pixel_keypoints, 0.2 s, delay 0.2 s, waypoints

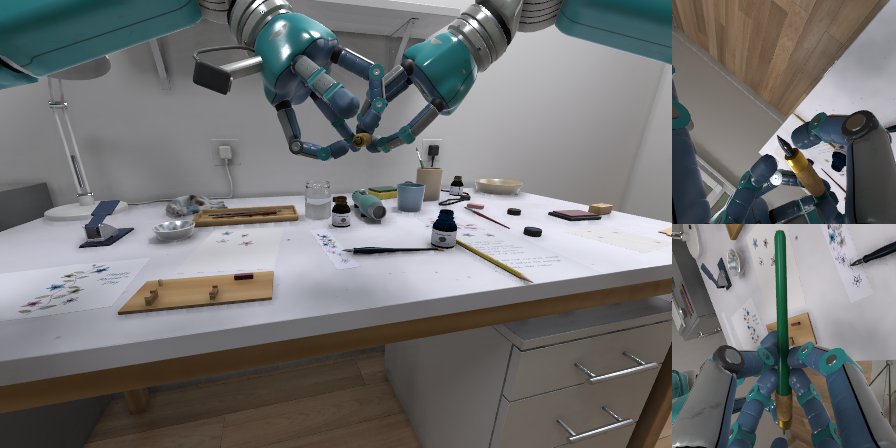R 45 -108 341, -71 59 39, 27 73 -62, 11, tips 0 -12 122, 11 0 122, 0 13 123, -13 0 123. L 23 -82 272, 65 76 6, -76 63 17, 20, tips 0 17 111, 96 0 109, 0 -17 111, -92 0 112. Base. Head 6 17. Camera 940, 0 -96 -29

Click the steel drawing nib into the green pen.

R619251501531363491537376512t500514491i479503486m500477486r522502486 L442230501505397503540352500t500502500i500500500m500498500r498500498 B499500500 E500500
